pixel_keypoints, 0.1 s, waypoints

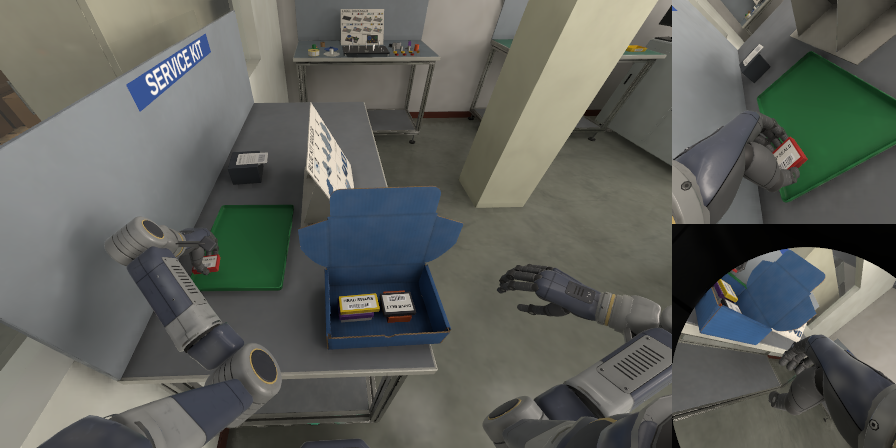R 396 164 595, -29 33 90, -69 -72 4, 44, tips 15 18 125, 21 76 126, 4 77 126, -13 77 122, -27 79 109. L -328 95 691, 0 70 71, -1 71 -70, 40, tips 16 -18 124, 21 -74 125, 4 -72 125, -12 -69 122, -28 -69 109. Base. Camera 1475, 0 -71 -71

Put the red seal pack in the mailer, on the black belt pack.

R734600500685623499666595500t500500500i500500500m500499500r500499500l500500500 L363505452378566464384544452t501482496i500510498m501503499r500504499l500500500 B500500500
